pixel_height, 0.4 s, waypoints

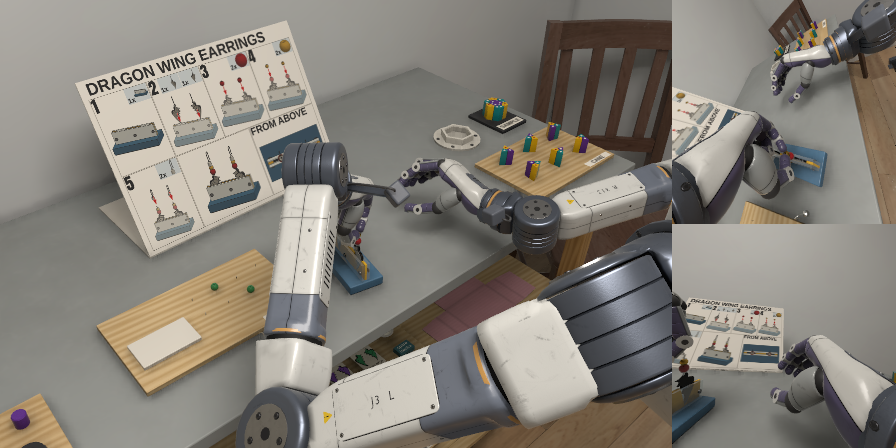R 126 645 941, -81 52 28, -19 -68 71, 30, tips 15 25 124, 21 69 125, 4 69 125, -12 70 122, -27 72 109. L 32 628 803, 3 100 7, -35 8 -93, 0, tips 17 -35 106, 19 -54 108, 7 -44 68, -10 -41 61, -22 -40 55. Base. Camera 715, 0 60 80, 100 0 0

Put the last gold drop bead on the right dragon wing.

R408193070500500500501t500499500i500500500r500501500l500500500 L356235085500500500500t501499500i500502499m500501501r500500500l500500500 B500500500
